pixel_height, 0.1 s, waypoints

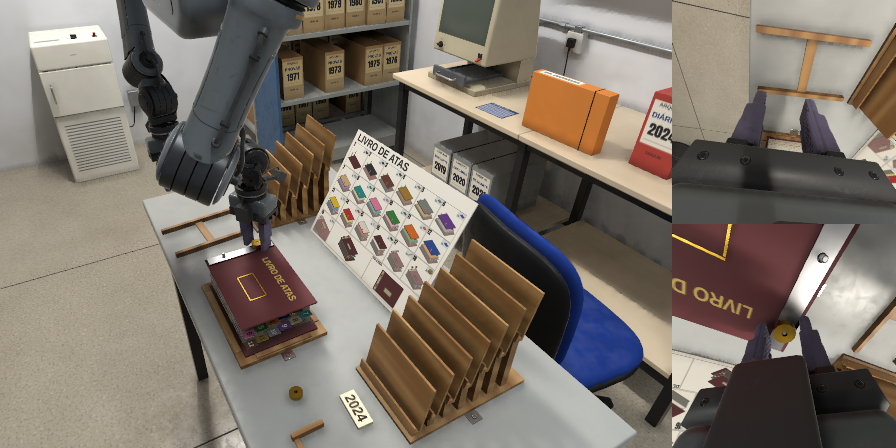R -179 664 901, 0 100 0, -90 0 44, 36. L -397 610 1072, 7 99 -13, 88 0 48, 41. Base. Camera 773, 0 57 82, 100 0 0

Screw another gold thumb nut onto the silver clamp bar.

R255236129 L176182163501500501500 B500500500
